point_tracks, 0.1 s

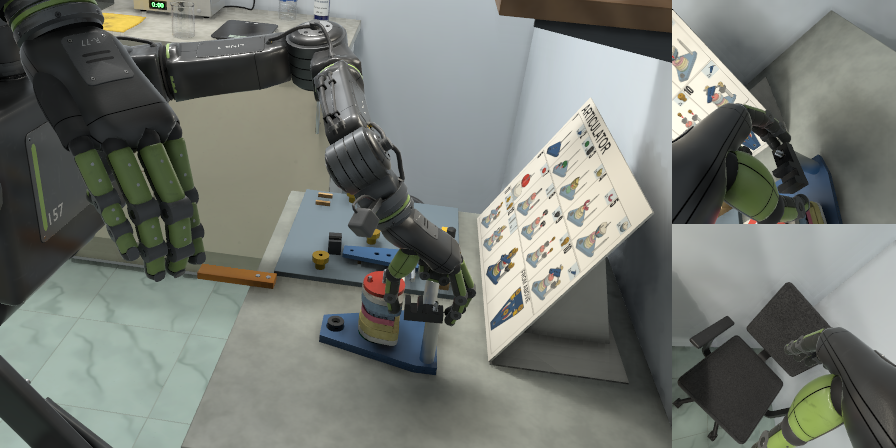R -146 -3 524, -7 87 49, 73 38 -57, 96, tips 15 -12 123, 21 106 124, 4 106 125, -13 107 122, -28 104 102. L 114 112 929, -7 86 51, -99 -13 8, 58, tips 15 -10 124, 23 -83 125, 6 -83 125, -10 -41 63, -22 -40 56. Base. Camera 645, 7 -87 -49
0: (125.8, 59.9, 0.464)
1: (96.7, 190.7, 0.557)
2: (186.0, 250.1, 0.490)
3: (0.015, -0.012, 0.123)
4: (0.021, 0.106, 0.124)
5: (0.004, 0.106, 0.125)
6: (-0.013, 0.107, 0.122)
7: (-0.028, 0.104, 0.102)
10: (434.8, 230.0, 0.868)
11: (392.3, 303.8, 0.932)
12: (451.6, 311.8, 0.926)
13: (0.015, -0.010, 0.124)
14: (0.023, -0.083, 0.125)
15: (0.006, -0.083, 0.125)
16: (-0.010, -0.041, 0.063)
17: (-0.022, -0.040, 0.056)
base: (0.000, 0.000, 0.000)

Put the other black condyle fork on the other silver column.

0: (126.0, 59.9, 0.464)
1: (97.0, 190.9, 0.557)
2: (186.3, 250.1, 0.490)
10: (434.9, 229.8, 0.868)
11: (392.5, 303.6, 0.932)
12: (451.6, 311.6, 0.926)
16: (-0.010, -0.040, 0.066)
17: (-0.021, -0.040, 0.060)
